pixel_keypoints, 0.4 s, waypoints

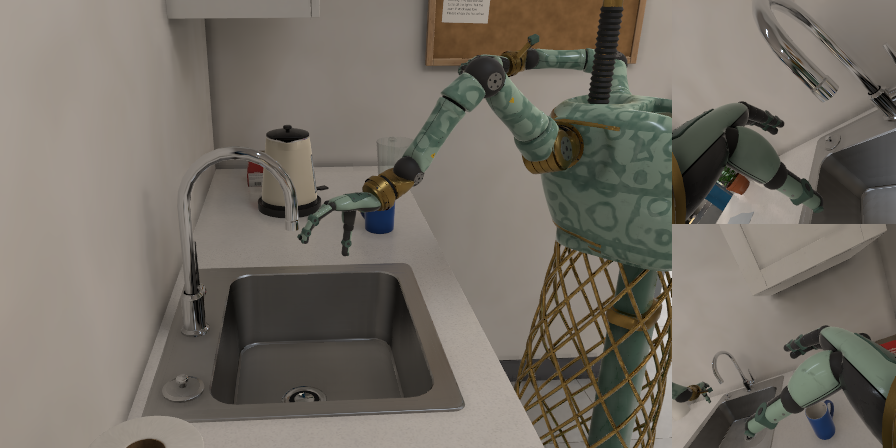R 363 -373 1616, -33 58 -74, -94 -27 21, 81, tips 13 -10 103, 18 89 104, 3 90 105. L -19 34 1136, -41 91 7, 72 28 63, 81, tips 13 10 103, 18 -89 104, 3 -89 105. Camera 1566, 0 -93 -37

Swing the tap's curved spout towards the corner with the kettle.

R651246501 L504427531497529530455506532t500500500
